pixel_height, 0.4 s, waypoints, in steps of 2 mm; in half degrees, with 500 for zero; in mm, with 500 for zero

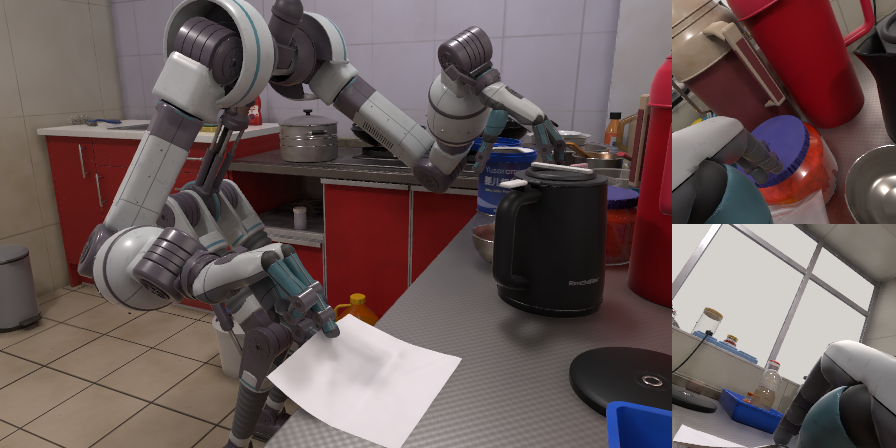R -24 291 565, 69 60 -41, 41 -78 -47, 0, tips 21 44 153, 24 69 155, 9 54 93. L 355 180 1032, 0 100 0, -90 0 45, 119, tips 21 14 152, 30 -130 154, 6 -130 154. Camera 1141, -1 27 96, 100 2 0

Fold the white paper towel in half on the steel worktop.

R330311439518500530501t500507500i501494499m500500500 L514166481
